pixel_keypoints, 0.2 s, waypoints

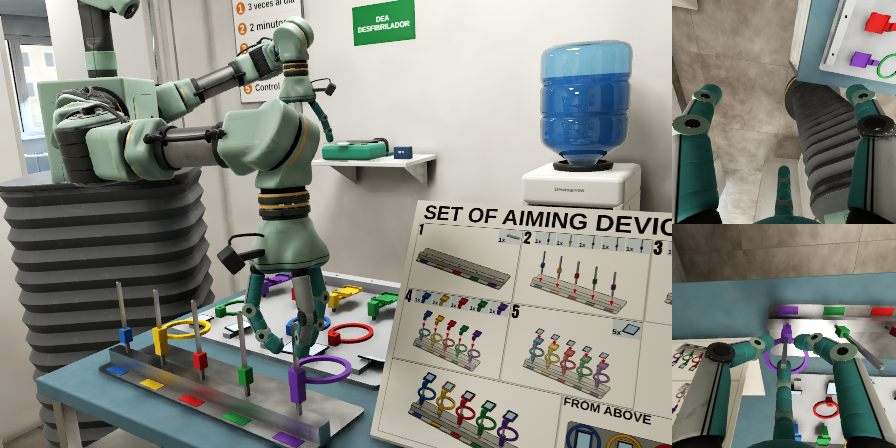R -49 139 706, 7 99 12, -38 -9 92, 28, tips 0 -22 146, 19 11 147, -19 11 146. L -85 -202 1425, 6 98 21, 6 21 -98, 142, tips 0 82 147, 71 -41 147, -71 -41 147. Base. Camera 407, -6 -98 -21

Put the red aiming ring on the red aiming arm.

R452466521465617525454606517t500500500i500500500m499500500 L460298500 B500500500
